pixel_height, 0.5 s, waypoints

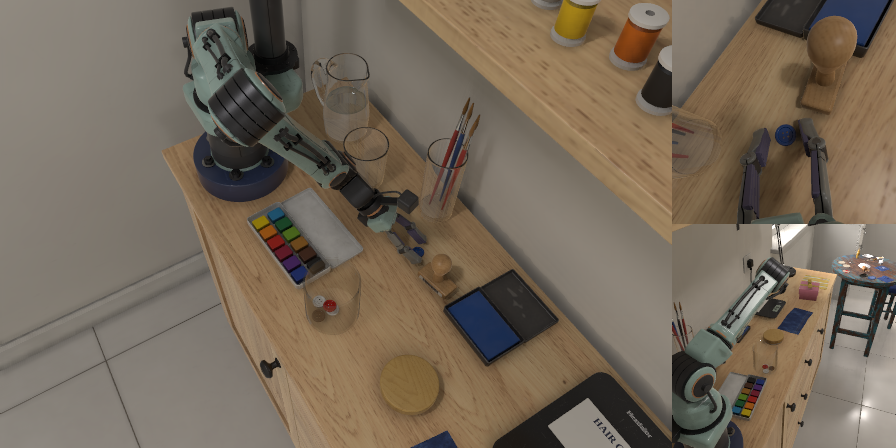R 131 816 534, 65 73 -20, -29 0 -96, 30. Camera 834, 0 82 58, 100 0 0

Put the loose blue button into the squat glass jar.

R414244019500500500480
